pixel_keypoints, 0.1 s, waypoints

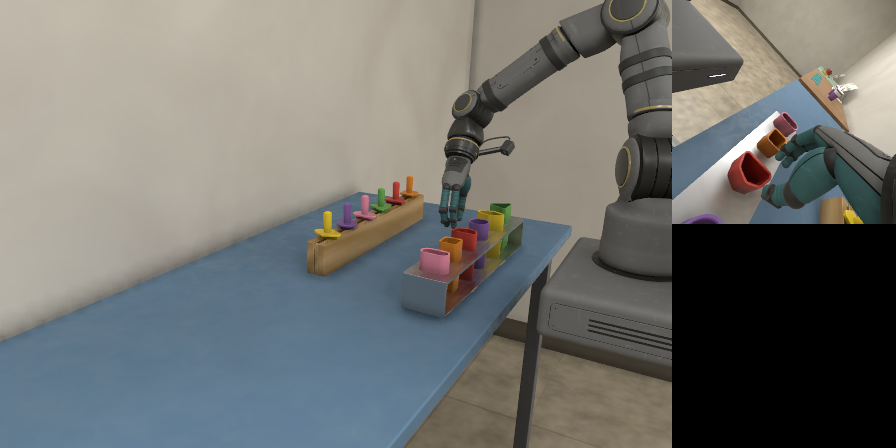R 224 -11 1112, 2 95 30, -53 26 -80, 32, tips 13 17 105, 20 62 106, 6 61 105. Base. Camera 452, 1 -95 -30

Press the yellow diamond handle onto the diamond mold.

R558378519564466512548473523t500500500i500498500m500499500 B500500500
